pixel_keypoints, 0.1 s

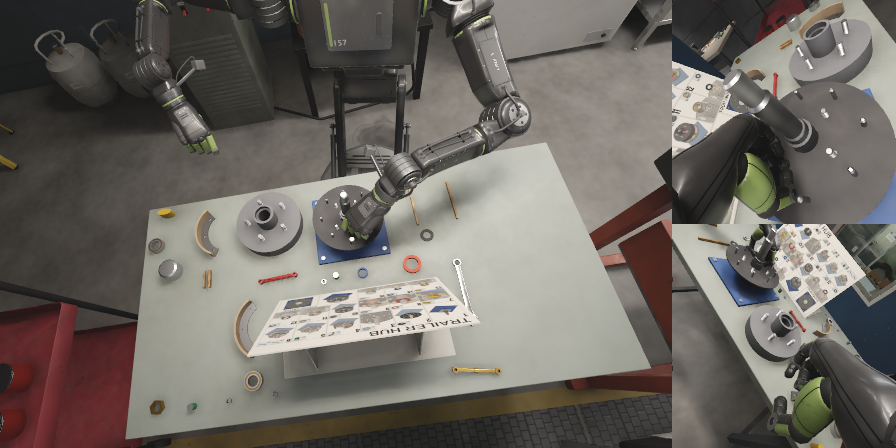R -344 -214 955, 10 41 91, 56 73 -39, 15, tips 17 26 106, 17 68 108, 6 44 74, -10 40 66, -21 39 60. L 67 3 913, 11 37 92, 85 -52 11, 8, tips 17 -31 106, 18 -63 107, 6 -43 74, -10 -40 66, -22 -39 59. Base. Camera 1761, -11 -40 -91

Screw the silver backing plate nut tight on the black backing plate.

R355340500375379498378388502t500500500i500500500m500500500r500500500l499500499 L523471501528492504521507497t500500500i500500500m500500501r500500500l501500501 B500500500
